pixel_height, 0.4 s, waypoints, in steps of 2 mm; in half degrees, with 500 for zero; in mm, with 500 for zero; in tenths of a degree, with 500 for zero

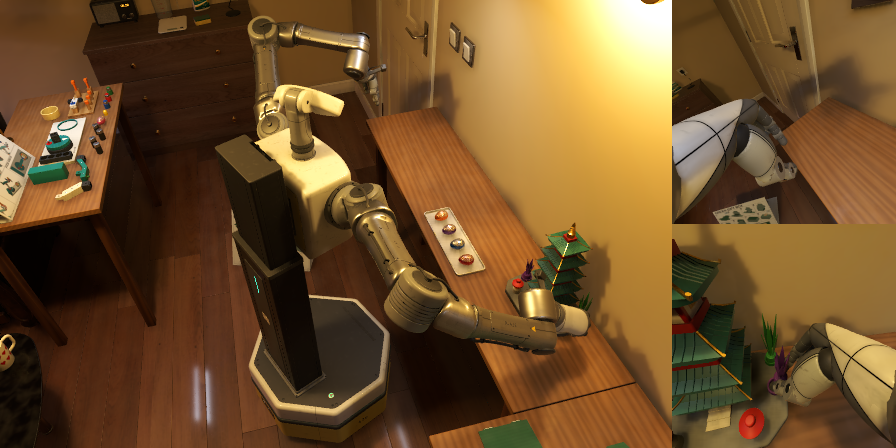R 508 1154 825, 7 86 50, 96 8 -28, 6, tips 16 35 133, 17 66 135, 7 48 68, -11 47 60. L 79 992 1752, 26 97 -1, -5 0 -100, 18, tips 15 -27 134, 17 -75 135, 7 -47 80, -11 -43 71. Base. Camera 1995, -5 68 73, 100 8 0

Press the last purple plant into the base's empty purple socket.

R560318417499500497494t502537482i508462479m500500500r500500500 L376097501500500500499t500501499i500500500m499500500r500500500 B500500500
